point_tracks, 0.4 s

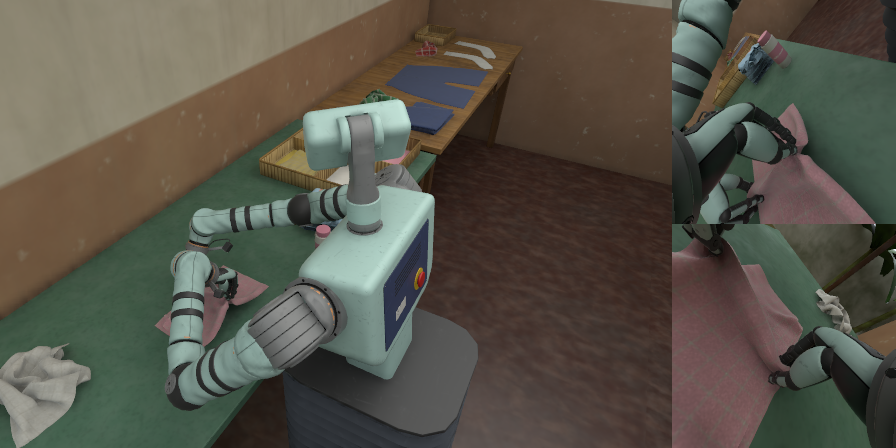R -409 195 1398, -2 80 60, -48 52 -71, 1, tips 12 28 105, 18 43 106, 3 41 106. L -288 194 1310, -2 80 60, -47 53 -71, 0, tips 13 -34 104, 18 -44 105, 3 -38 105. Base. Camera 1016, 2 -80 -60
0: (186.4, 259.1, 1.326)
1: (195.7, 288.2, 1.406)
2: (190.6, 292.8, 1.391)
3: (0.012, 0.028, 0.105)
4: (0.018, 0.043, 0.106)
5: (0.003, 0.041, 0.106)
10: (222.9, 261.6, 1.237)
11: (226.1, 297.1, 1.303)
12: (230.7, 292.5, 1.317)
13: (0.013, -0.034, 0.104)
14: (0.018, -0.044, 0.105)
15: (0.003, -0.038, 0.105)
base: (0.000, 0.000, 0.000)

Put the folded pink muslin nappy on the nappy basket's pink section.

0: (186.4, 258.7, 1.326)
1: (195.6, 288.0, 1.405)
2: (190.8, 292.3, 1.391)
3: (0.014, 0.053, 0.096)
4: (0.016, 0.026, 0.098)
5: (0.004, 0.033, 0.102)
10: (223.0, 261.1, 1.238)
11: (226.1, 296.7, 1.303)
12: (230.7, 292.0, 1.318)
13: (0.017, -0.061, 0.089)
14: (0.016, -0.028, 0.096)
15: (0.005, -0.028, 0.099)
